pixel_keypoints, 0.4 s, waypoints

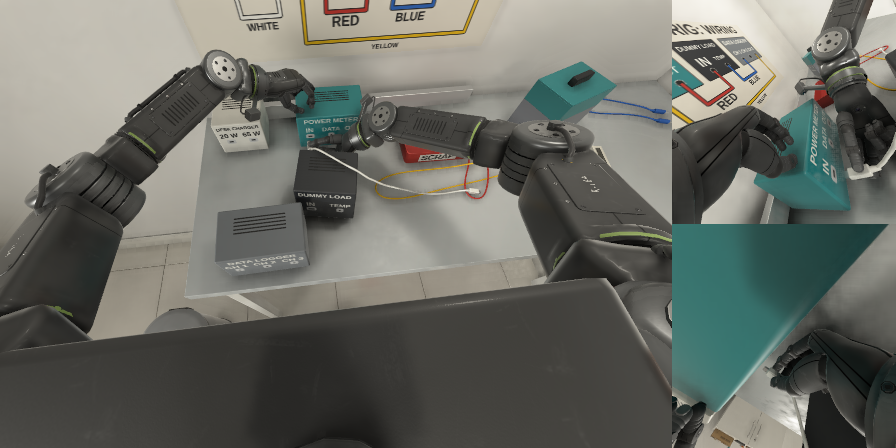R -60 -197 671, -100 -3 4, 2 43 90, 3, tips 13 31 105, 20 47 105, 5 46 104, -8 36 47, -18 35 43. L -75 -281 628, 34 22 91, -80 58 15, 12, tips 13 -29 103, 20 -53 105, 5 -53 105, -8 -34 55, -18 -33 50. Base. Head -7 64. Camera 560, 0 -43 -90

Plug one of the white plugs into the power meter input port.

R523386501475380507476387496t501516495i498491497m499494497r500500500l500499501 L442270510463334509475318507t499507502m500500500r500500501l501500500 B500500500
